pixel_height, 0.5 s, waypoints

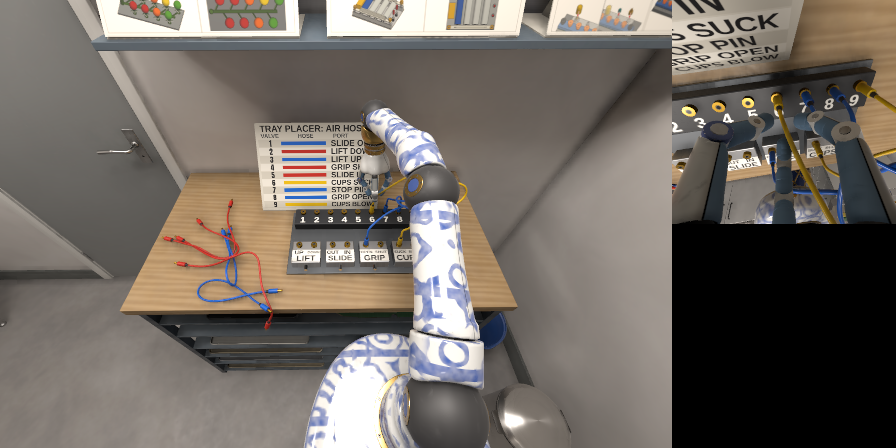R 125 606 636, 10 98 -16, 80 -17 -57, 26, tips 0 -21 146, 18 10 147, -18 11 147. Base. Head 0 50. Camera 734, 0 77 64, 100 0 0

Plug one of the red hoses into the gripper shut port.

R375186157499500499501t500499500i500500500m500500499 B500500500
